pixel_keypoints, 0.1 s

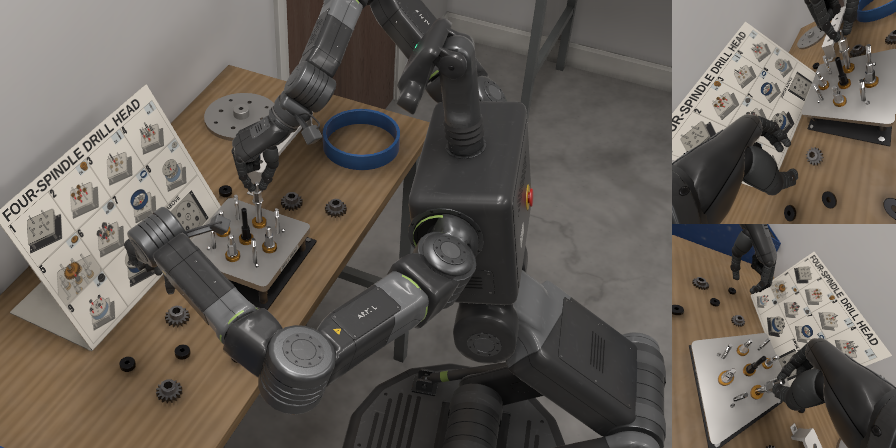R -148 -74 1870, -2 73 69, -97 14 -19, 0, tips 16 36 124, 16 55 125, 7 45 63, -10 43 56, -22 42 51. L -291 91 1729, 1 73 69, 37 64 -68, 34, tips 15 -22 124, 24 -71 125, 6 -71 125, -10 -40 66, -21 -39 60. Camera 1391, 0 -73 -68

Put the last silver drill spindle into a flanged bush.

R418366502427440502414444502t502511497i502490497m500499501r500499500l501499501 L322502500336594499327560501t500500500i500500500m500500500r500500500l500500500
